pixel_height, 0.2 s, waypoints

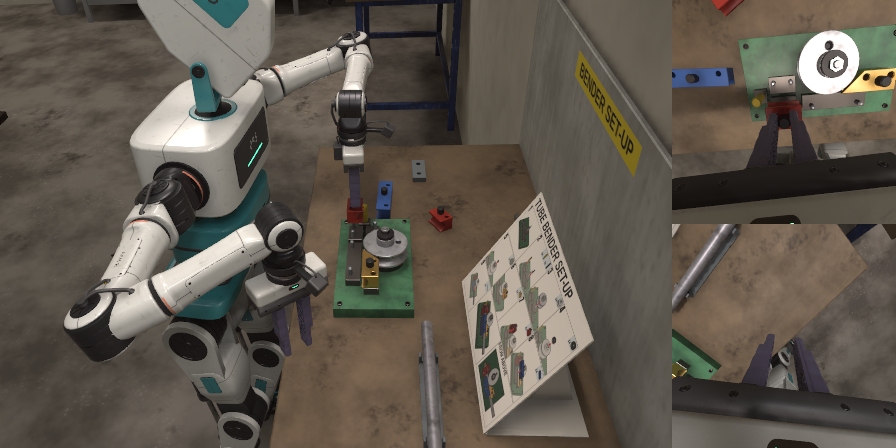R -118 828 750, 0 100 0, -84 0 -54, 30. L -2 883 1262, 0 100 0, 0 0 -100, 18. Base. Camera 1038, -3 60 80, 100 6 0

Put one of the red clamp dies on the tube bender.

R295341210 L354201146500500500482 B500500500
